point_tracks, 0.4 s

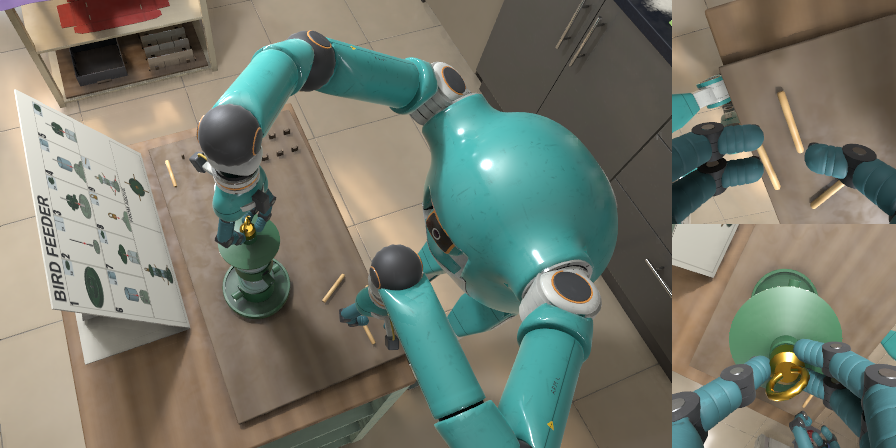R -138 7 842, -6 47 88, 54 -72 43, 15, tips 0 -17 145, 12 15 147, -12 16 146. L 70 174 973, -6 47 88, -100 4 -9, 24, tips 0 21 130, 12 -20 130, -12 -20 131. Base. Camera 1019, 7 -47 -88
0: (238.2, 186.3, 0.737)
1: (238.5, 235.8, 0.835)
2: (252.3, 219.4, 0.850)
3: (0.000, -0.017, 0.145)
4: (0.012, 0.015, 0.147)
5: (-0.012, 0.016, 0.146)
10: (383.7, 297.3, 0.868)
11: (361.8, 321.5, 0.971)
12: (386.4, 320.2, 0.975)
13: (0.000, 0.021, 0.130)
14: (0.012, -0.020, 0.130)
15: (-0.012, -0.020, 0.131)
base: (0.000, 0.000, 0.000)

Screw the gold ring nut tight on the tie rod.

0: (238.9, 185.0, 0.737)
1: (239.5, 226.9, 0.842)
2: (252.6, 226.2, 0.844)
3: (0.000, -0.001, 0.139)
4: (0.012, 0.004, 0.142)
5: (-0.012, 0.005, 0.143)
10: (383.9, 297.2, 0.868)
11: (361.9, 321.4, 0.971)
12: (386.5, 320.1, 0.975)
15: (-0.012, -0.020, 0.130)
